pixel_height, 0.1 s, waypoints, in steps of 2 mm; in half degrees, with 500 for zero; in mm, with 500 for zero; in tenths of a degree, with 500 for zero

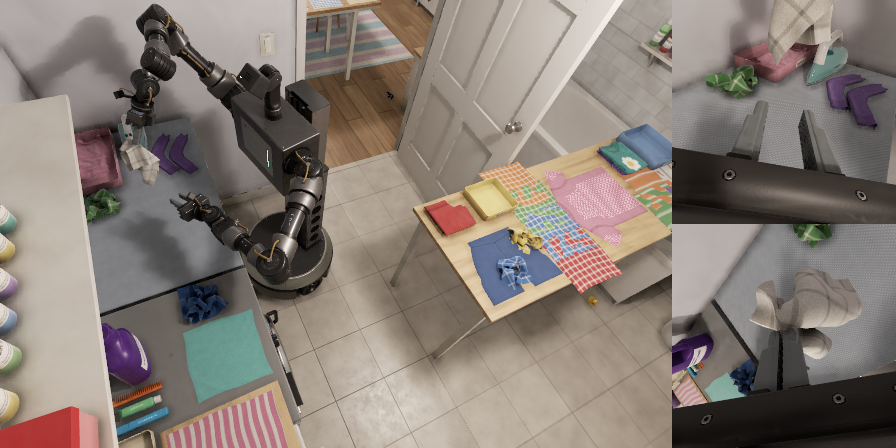R -610 1008 994, -31 88 -36, 3 38 92, 2. L -499 1210 898, -81 21 54, 57 14 81, 32. Base. Camera 2238, 8 83 56, 100 -9 0

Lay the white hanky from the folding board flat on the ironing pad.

R136141625488519499501 L173194523522495526500 B500500499
